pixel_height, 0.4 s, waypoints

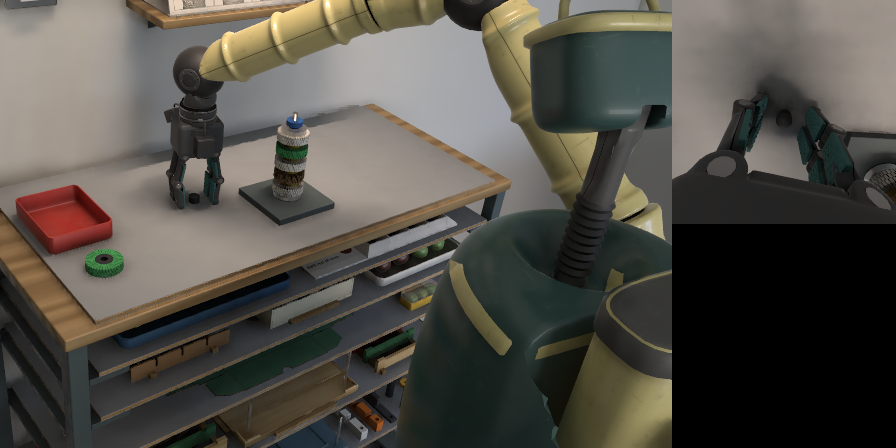R -167 728 1252, 0 100 0, 89 0 46, 50. Camera 756, 7 52 85, 99 -12 0

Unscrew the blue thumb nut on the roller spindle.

R194187038500503500499
